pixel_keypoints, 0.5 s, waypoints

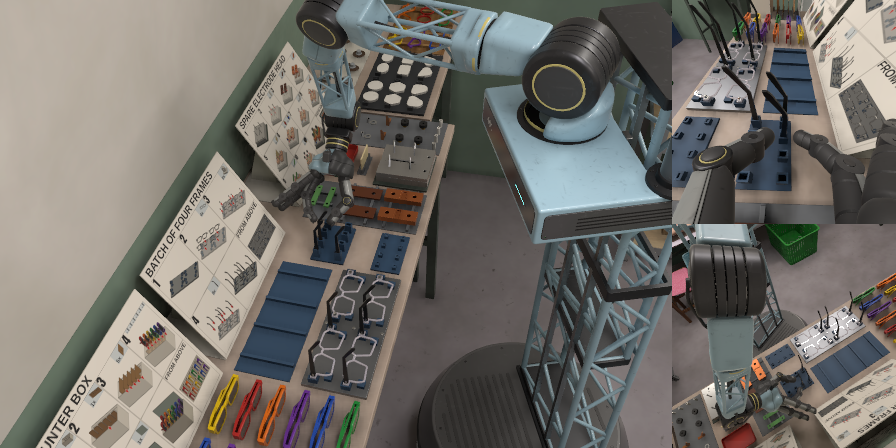R -34 -21 1870, -19 97 -14, -96 -15 25, 24, tips 0 -25 176, 30 123 158, 0 23 178, -30 125 157. Camera 1390, -7 -70 -71

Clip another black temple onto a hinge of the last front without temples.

R492437498493506497474502498t500500500i500502498m500500500r500501500
